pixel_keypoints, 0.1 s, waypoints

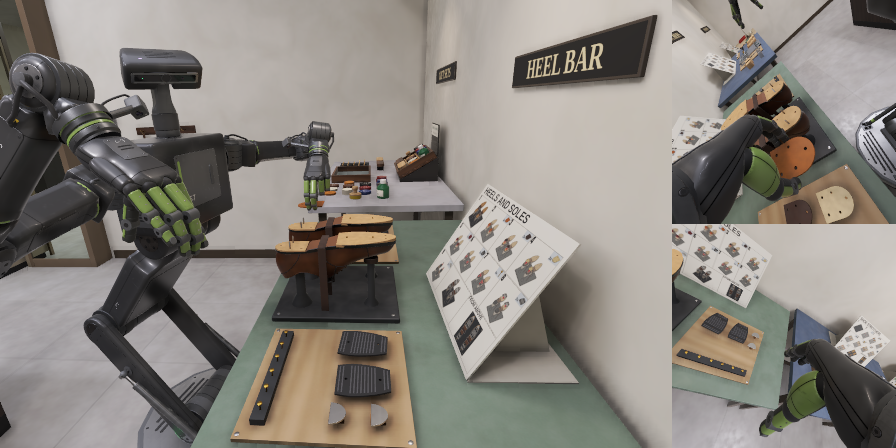R -234 19 483, 4 95 32, 95 6 -31, 96, tips 15 -12 123, 21 106 124, 4 106 125, -13 107 122, -28 104 102. L -67 -64 1073, 4 95 31, 9 -31 95, 55, tips 15 -11 124, 23 -81 126, 6 -81 125, -10 -42 59, -22 -41 53. Base. Camera 1285, -4 -95 -32

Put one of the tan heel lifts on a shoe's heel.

R308385501294514501362524500 L469407426473467424470475432t500495499i500503500m500502500r500501501l500500500 B500500500
